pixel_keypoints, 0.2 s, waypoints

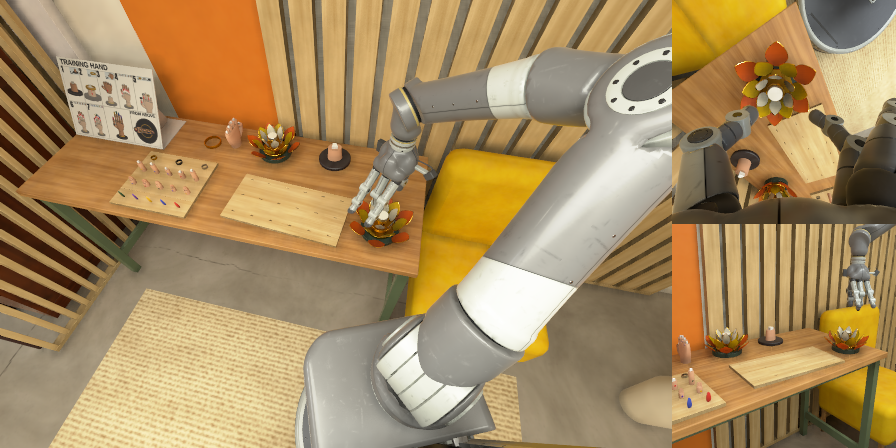R 150 -85 850, -2 58 82, -71 57 -42, 69, tips 0 -48 176, 30 125 157, 0 45 178, -30 122 159. Base. Head -10 56. Camera 882, 0 -56 -83

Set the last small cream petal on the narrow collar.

R559408497558438504545473490t500500500i500499500m500501500r500503498 B500500500 E499500
